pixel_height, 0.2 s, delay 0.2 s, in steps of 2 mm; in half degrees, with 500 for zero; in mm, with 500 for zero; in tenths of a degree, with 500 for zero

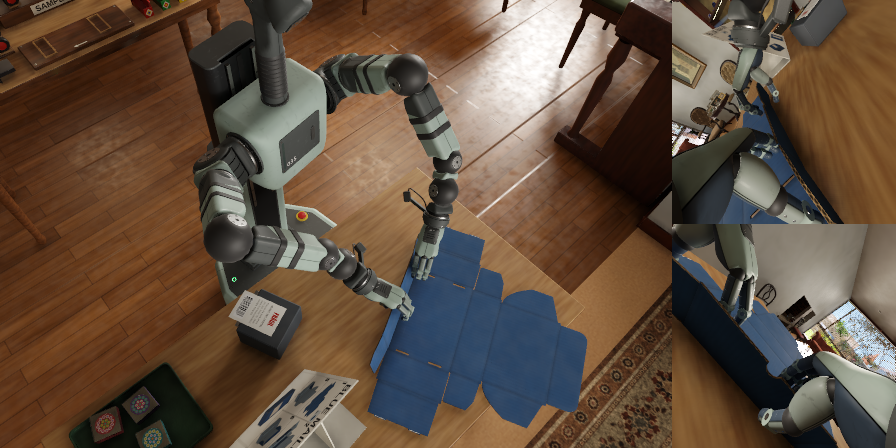R 160 1186 524, 25 96 -10, 89 -27 -36, 36, tips 13 15 104, 17 61 105, 4 66 105, -10 66 102. L 231 1197 665, 0 100 0, 29 0 96, 81, tips 12 10 103, 18 -89 104, 3 -90 105, -11 -90 102. Base. Camera 2017, 1 84 54, 100 -1 0

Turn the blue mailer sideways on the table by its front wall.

R395306416500500500487t500506500i500492500m500492500r499492500 L419258410t500500501m500500500 B500500500
